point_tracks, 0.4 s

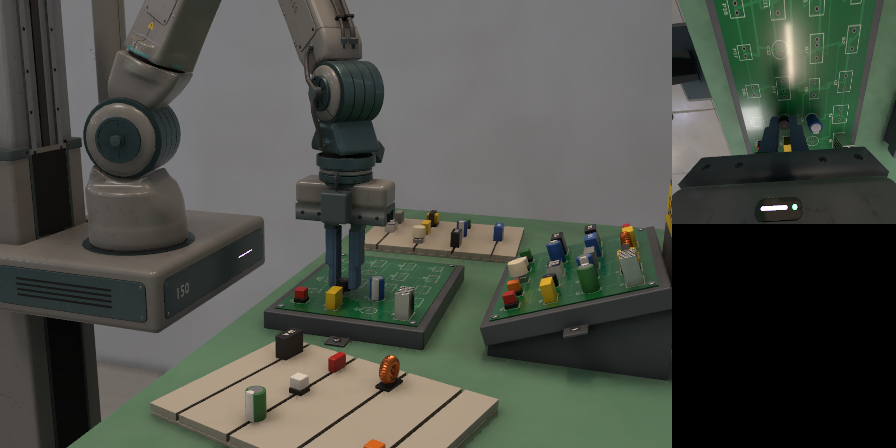R 11 65 914, -1 97 24, 95 8 -32, 14. Camera 327, 1 -97 -24
0: (344.7, 179.5, 0.885)
1: (330.7, 274.6, 0.919)
2: (357.2, 277.5, 0.908)

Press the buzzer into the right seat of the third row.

0: (344.8, 183.9, 0.886)
1: (336.2, 279.4, 0.918)
2: (351.9, 281.1, 0.912)
